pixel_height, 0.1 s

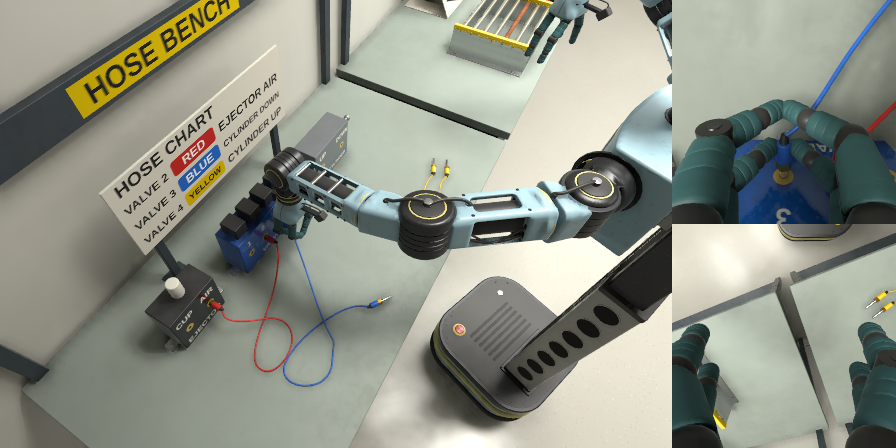R 541 598 954, 0 100 0, -78 0 -63, 112, tips 19 -66 131, 19 66 131, -19 66 131, -19 -66 131. L -94 849 565, 1 100 0, -52 0 -86, 0, tips 19 4 129, 19 -5 130, -19 -11 131, -19 12 131. Base. Camera 913, 1 82 57, 100 -1 0

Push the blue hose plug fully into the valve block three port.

R550044315500500500500 L292227065500500500500t500478485i500534473m500538472r500462473 B500500500
